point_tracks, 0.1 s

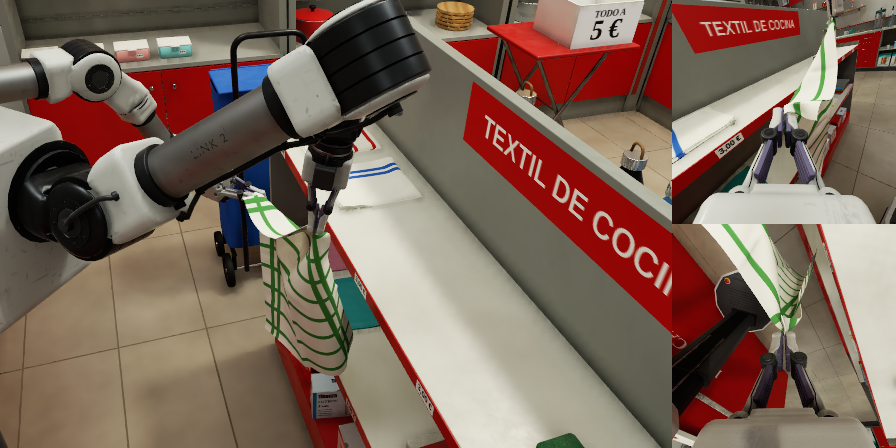R -31 -3 1024, -17 81 56, 98 22 -2, 2. L -164 -57 1301, 85 33 -42, -52 66 -54, 2. Camera 1686, 3 -81 -59
0: (328.1, 158.1, 0.957)
1: (309.6, 219.9, 1.024)
2: (322.5, 222.9, 1.023)
10: (212.8, 178.7, 1.350)
11: (253.6, 199.3, 1.295)
12: (259.7, 192.7, 1.306)

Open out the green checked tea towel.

0: (336.0, 183.5, 0.973)
1: (317.7, 243.5, 1.038)
2: (330.0, 245.9, 1.039)
10: (216.7, 176.0, 1.348)
11: (257.6, 197.7, 1.294)
12: (263.5, 192.8, 1.307)
